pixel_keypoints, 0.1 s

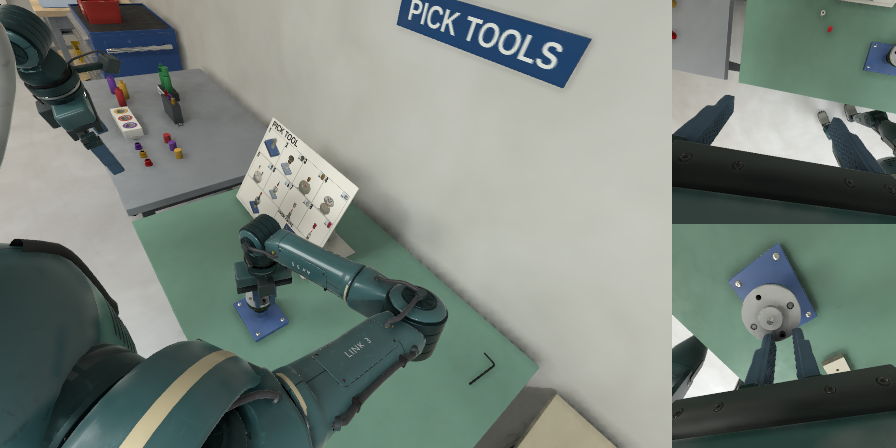R -160 171 742, -11 73 68, 94 -14 31, 21. L -435 -147 627, -2 51 86, 54 73 -42, 110. Base. Camera 747, 11 -73 -68

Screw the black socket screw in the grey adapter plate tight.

R427560502421621491437602512 L229303500 B500500500
